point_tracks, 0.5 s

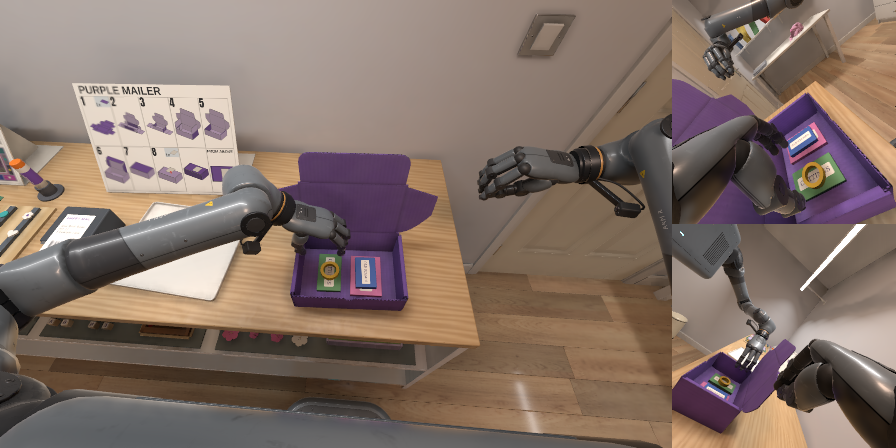R 298 -59 556, -59 41 69, -80 -43 -42, 0, tips 16 48 122, 24 55 126, 6 54 125, -13 57 123. L -33 55 632, 7 55 83, -100 10 2, 66, tips 17 -5 124, 27 -88 125, 6 -88 125, -16 -88 121. Base. Camera 1478, 0 -59 -81
0: (558.8, 157.2, 0.472)
1: (491.7, 195.2, 0.560)
2: (485.8, 190.3, 0.551)
3: (0.016, 0.048, 0.122)
4: (0.024, 0.055, 0.126)
5: (0.006, 0.054, 0.125)
6: (-0.013, 0.057, 0.123)
10: (312.9, 217.0, 0.532)
11: (300.7, 249.7, 0.633)
12: (339.6, 246.0, 0.631)
13: (0.017, -0.005, 0.124)
14: (0.027, -0.088, 0.125)
15: (0.006, -0.088, 0.125)
16: (-0.016, -0.088, 0.121)
base: (0.000, 0.000, 0.000)

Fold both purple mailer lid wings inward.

0: (560.5, 177.6, 0.490)
1: (503.7, 217.3, 0.601)
2: (474.3, 180.0, 0.561)
3: (0.017, -0.013, 0.122)
4: (0.029, 0.106, 0.123)
5: (0.006, 0.107, 0.124)
6: (-0.018, 0.107, 0.121)
10: (264.5, 217.7, 0.513)
11: (266.9, 255.5, 0.618)
12: (315.1, 231.9, 0.613)
13: (0.017, 0.013, 0.122)
14: (0.029, -0.106, 0.124)
15: (0.006, -0.107, 0.125)
16: (-0.018, -0.107, 0.121)
